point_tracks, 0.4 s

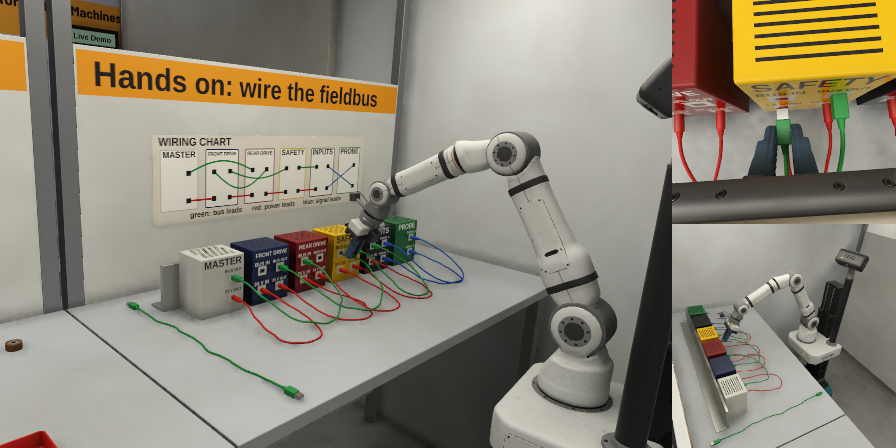R 46 87 1533, -39 77 50, 68 -12 72, 14. Base. Camera 510, 6 -98 -21
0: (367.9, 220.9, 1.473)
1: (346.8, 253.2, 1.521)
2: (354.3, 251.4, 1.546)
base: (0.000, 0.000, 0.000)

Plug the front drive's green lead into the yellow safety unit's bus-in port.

0: (362.6, 219.5, 1.486)
1: (343.4, 251.3, 1.539)
2: (347.9, 250.2, 1.553)
